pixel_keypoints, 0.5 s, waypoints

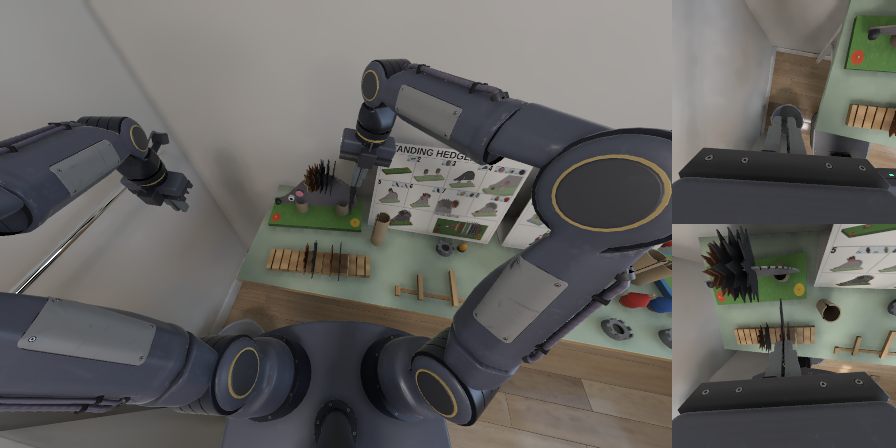R 51 -107 555, -16 57 81, 98 16 8, 2. L -400 -46 575, -12 44 89, 99 15 6, 7. Base. Head 0 54. Camera 682, 0 -58 -81

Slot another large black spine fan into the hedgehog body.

R526336656508394629513395629 L316429500352473500337471499 B500500500 E500500
